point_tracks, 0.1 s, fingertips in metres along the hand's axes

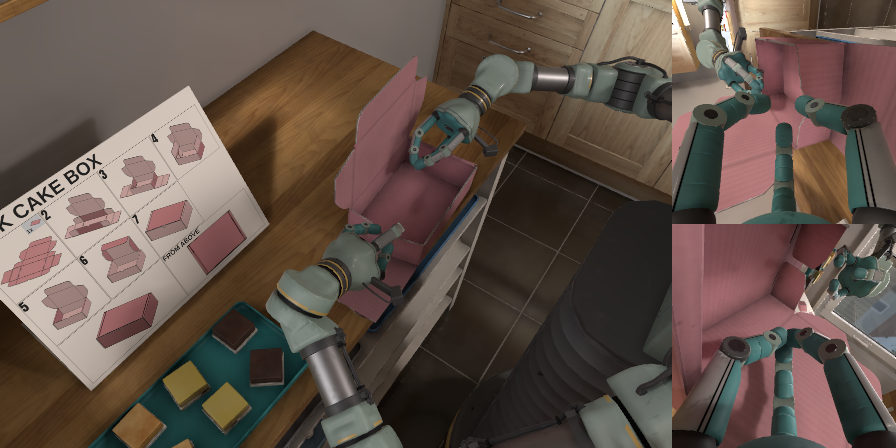R 163 -119 1032, -67 74 -11, -26 -37 -89, 0, tips 0 -4 146, 3 6 147, -7 4 146. L 83 22 906, 56 -36 75, 19 93 30, 26, tips 0 21 146, 20 -11 146, -18 -10 146. Base. Camera 1686, 1 -62 -78
0: (458.9, 117.0, 1.045)
1: (419.8, 163.8, 1.041)
2: (418.5, 158.9, 1.023)
3 thumb: (0.000, -0.004, 0.146)
4 index: (0.003, 0.006, 0.147)
5 middle: (-0.007, 0.004, 0.146)
10: (345.8, 265.4, 0.817)
11: (386.2, 248.4, 0.913)
12: (381.7, 223.1, 0.899)
13 thumb: (0.000, 0.021, 0.146)
14 index: (0.020, -0.011, 0.146)
15 middle: (-0.018, -0.010, 0.146)
base: (0.000, 0.000, 0.000)

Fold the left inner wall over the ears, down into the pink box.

0: (458.4, 118.2, 1.048)
1: (420.5, 168.7, 1.058)
2: (417.3, 155.6, 1.011)
3 thumb: (0.000, 0.020, 0.130)
4 index: (-0.025, -0.015, 0.120)
5 middle: (0.022, -0.012, 0.122)
10: (347.5, 265.6, 0.818)
11: (383.2, 252.1, 0.921)
12: (383.8, 230.9, 0.908)
13 thumb: (0.000, 0.017, 0.146)
14 index: (0.016, -0.010, 0.146)
15 middle: (-0.014, -0.008, 0.146)
